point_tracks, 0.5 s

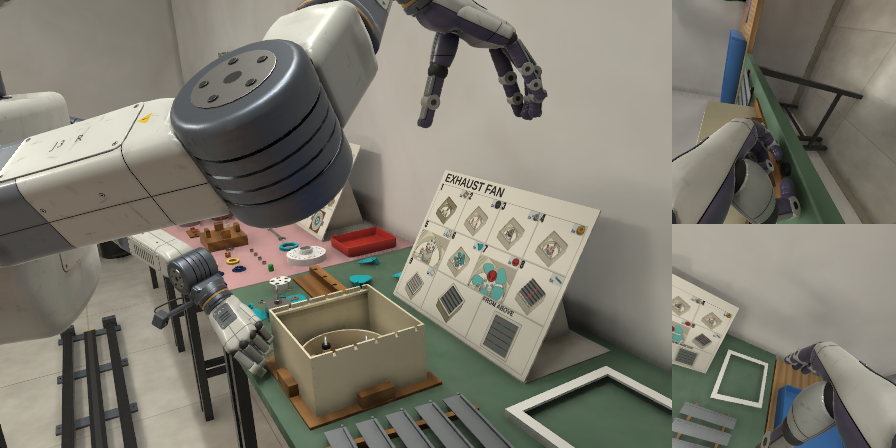R 160 -129 668, 8 95 29, 98 -13 14, 96, tips 15 -12 123, 21 106 124, 4 106 125, -13 107 122, -28 104 102. L -133 262 1054, 57 73 38, -32 -23 92, 14, tips 17 -27 106, 17 -68 108, 6 -44 74, -10 -40 66, -21 -39 59. Base. Camera 1346, -8 -95 -29
0: (472.5, 0.4, 0.633)
1: (425.6, 116.5, 0.660)
2: (520.9, 106.3, 0.677)
3: (0.015, -0.012, 0.123)
4: (0.021, 0.106, 0.124)
5: (0.004, 0.106, 0.125)
6: (-0.013, 0.107, 0.122)
7: (-0.028, 0.104, 0.102)
10: (219.3, 323.2, 1.008)
11: (260.2, 362.8, 1.069)
12: (264.0, 371.2, 1.038)
13: (0.017, -0.027, 0.106)
14: (0.017, -0.068, 0.108)
15: (0.006, -0.044, 0.074)
16: (-0.010, -0.040, 0.066)
17: (-0.021, -0.039, 0.059)
base: (0.000, 0.000, 0.000)

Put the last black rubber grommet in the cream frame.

0: (472.4, 0.8, 0.634)
1: (425.5, 116.7, 0.660)
2: (520.7, 106.5, 0.677)
10: (219.6, 323.5, 1.008)
11: (260.6, 363.9, 1.066)
12: (263.7, 370.8, 1.041)
13: (0.018, -0.031, 0.106)
14: (0.018, -0.063, 0.108)
